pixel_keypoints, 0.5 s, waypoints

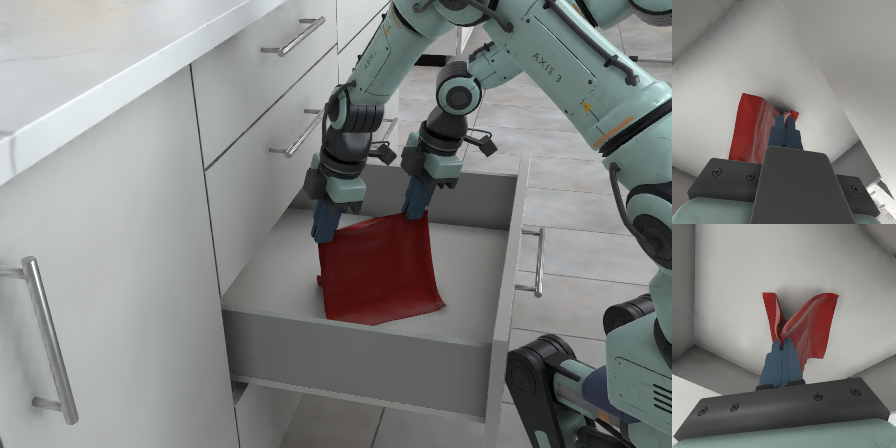R 128 -24 1204, -24 79 56, 41 61 -68, 3. L -21 13 1148, -22 78 59, -41 -62 67, 3. Camera 1075, -3 -88 -48

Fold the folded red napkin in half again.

R575348493535428490543438500 L513403439475487439483499448
